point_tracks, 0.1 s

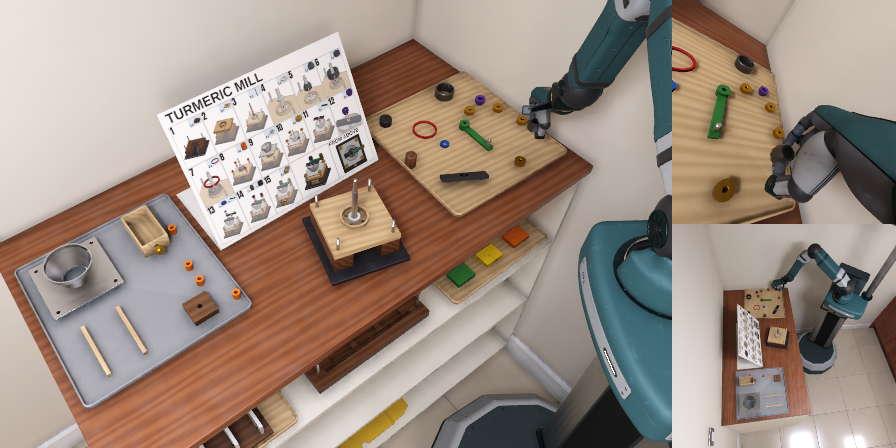R 446 -217 1389, 1 62 79, 1 -79 62, 14, tips 17 26 107, 17 65 108, 6 45 63. Base. Camera 1029, -1 -62 -78
0: (546.9, 84.4, 1.294)
1: (534.4, 131.9, 1.378)
2: (531.6, 121.6, 1.399)
3: (0.017, 0.026, 0.107)
4: (0.017, 0.065, 0.108)
5: (0.006, 0.045, 0.063)
base: (0.000, 0.000, 0.000)

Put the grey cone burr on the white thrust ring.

0: (544.0, 75.7, 1.265)
1: (530.9, 122.5, 1.354)
2: (529.0, 116.3, 1.366)
3: (0.017, 0.031, 0.104)
4: (0.018, 0.058, 0.105)
